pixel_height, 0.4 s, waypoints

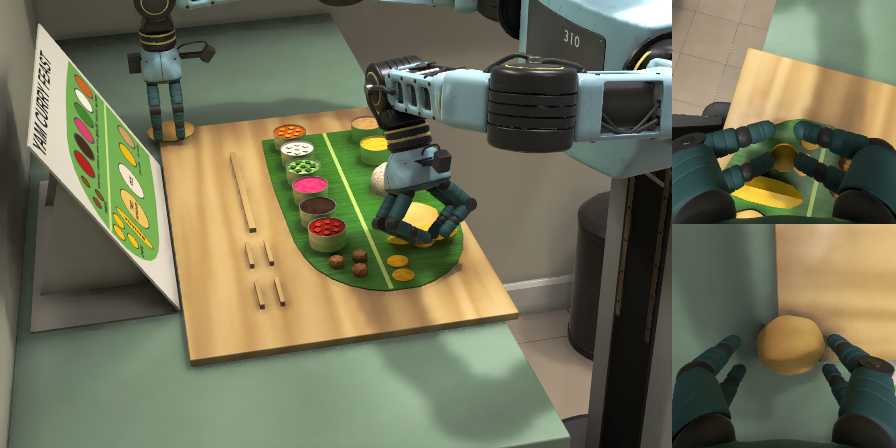R -315 810 1734, -1 100 0, 19 0 -98, 90, tips 19 -53 132, 19 53 131, -19 52 132, -19 -53 132. L 101 788 1264, 18 89 -42, -90 -2 -43, 15, tips 18 16 108, 19 -15 108, -19 -17 109, -19 17 109. Base. Camera 843, -2 51 86, 100 3 0

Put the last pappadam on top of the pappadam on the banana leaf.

R161113045500551521501t500500500i500500500m500500500r500500500 L434247054498498498499t500500500i500501500m500503499r500498499 B500500500
